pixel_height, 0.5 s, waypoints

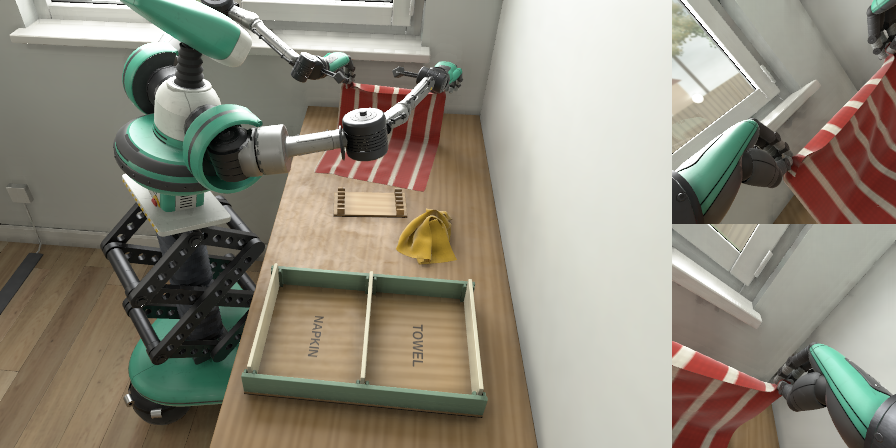R 314 774 1491, 21 87 45, 37 -50 78, 0, tips 15 48 121, 23 54 125, 3 54 124, -12 49 122, -27 51 109. L 40 788 1572, 31 85 42, -51 52 -68, 0, tips 18 -47 121, 22 -58 126, 4 -50 124, -13 -48 122, -28 -49 110. Base. Camera 975, 0 66 75, 100 0 0

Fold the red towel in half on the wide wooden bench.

R439094201t506528482i496478489m501490495r500500500l500501500 L344084188500500500500t503471482i497525488m501509495r500500500l500500500 B500500501
